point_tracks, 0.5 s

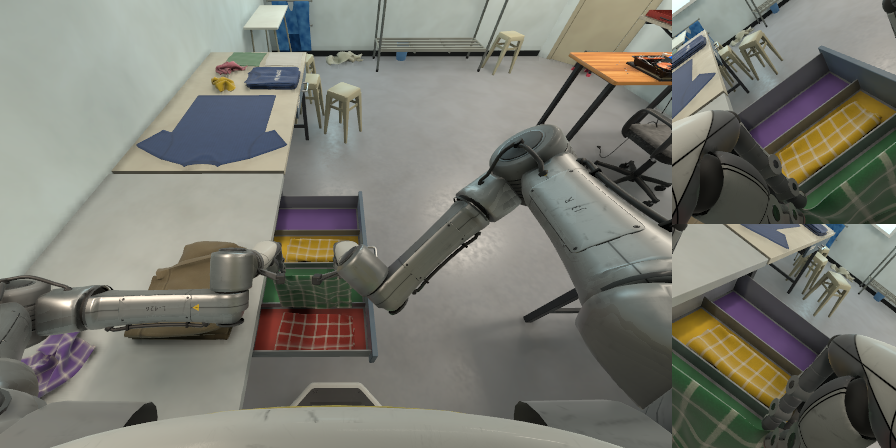R 13 134 709, -5 64 77, -9 -77 63, 0, tips 17 41 135, 26 55 136, 6 55 135, -11 51 132. L -161 133 709, 7 64 77, -9 77 -63, 0, tips 17 -41 136, 26 -53 135, 6 -55 136, -11 -51 132. Base. Head 0 52. Camera 1550, 0 -62 -79
0: (342.5, 246.2, 0.617)
1: (339.8, 273.4, 0.703)
2: (339.1, 267.2, 0.716)
3: (0.017, 0.041, 0.135)
4: (0.026, 0.055, 0.136)
5: (0.006, 0.055, 0.135)
6: (-0.011, 0.051, 0.132)
10: (266.1, 246.1, 0.617)
11: (277.1, 273.3, 0.702)
12: (278.7, 267.0, 0.715)
13: (0.017, -0.041, 0.136)
14: (0.026, -0.053, 0.135)
15: (0.006, -0.055, 0.136)
16: (-0.011, -0.051, 0.132)
base: (0.000, 0.000, 0.000)
head: (-0.002, 0.900)

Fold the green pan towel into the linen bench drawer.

0: (342.0, 237.8, 0.652)
1: (339.5, 263.5, 0.741)
2: (338.8, 257.5, 0.753)
3: (0.019, 0.061, 0.127)
4: (0.022, 0.043, 0.131)
5: (0.006, 0.050, 0.133)
6: (-0.011, 0.052, 0.132)
10: (270.0, 238.1, 0.652)
11: (280.3, 263.7, 0.741)
12: (281.7, 257.7, 0.753)
13: (0.020, -0.064, 0.127)
14: (0.022, -0.042, 0.131)
15: (0.006, -0.049, 0.132)
16: (-0.011, -0.052, 0.132)
